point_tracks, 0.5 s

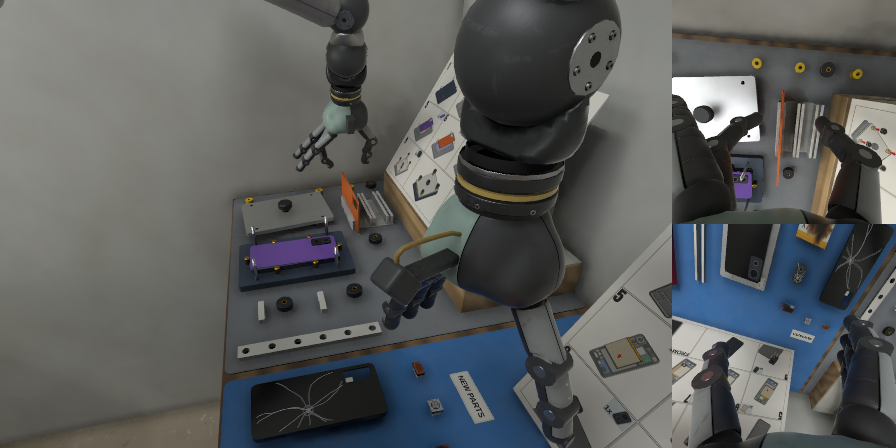R 113 107 331, 5 85 53, -57 -41 71, 126, tips 0 -75 145, 23 74 147, 0 74 147, -23 74 147. L 19 -143 889, 0 70 72, 98 -14 13, 61, tips 0 47 145, 23 -103 129, 0 -32 147, -23 -102 129. Base. Camera 464, -5 -85 -53
0: (494.4, 231.0, 0.268)
1: (555.6, 419.9, 0.279)
2: (409.2, 303.7, 0.383)
3: (0.000, -0.075, 0.145)
4: (0.023, 0.074, 0.147)
5: (0.000, 0.074, 0.147)
6: (-0.023, 0.074, 0.147)
10: (344.6, 110.2, 0.802)
11: (361.6, 156.6, 0.894)
12: (325.8, 160.9, 0.883)
13: (0.000, 0.047, 0.145)
14: (0.023, -0.103, 0.129)
15: (0.000, -0.032, 0.147)
16: (-0.023, -0.102, 0.129)
base: (0.000, 0.000, 0.000)

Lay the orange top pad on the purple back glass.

0: (494.7, 231.1, 0.268)
1: (555.8, 420.0, 0.279)
2: (409.3, 303.8, 0.383)
10: (344.6, 113.1, 0.805)
11: (354.8, 159.9, 0.895)
12: (332.8, 162.5, 0.888)
13: (0.000, 0.028, 0.145)
14: (0.023, -0.102, 0.129)
15: (0.000, -0.017, 0.147)
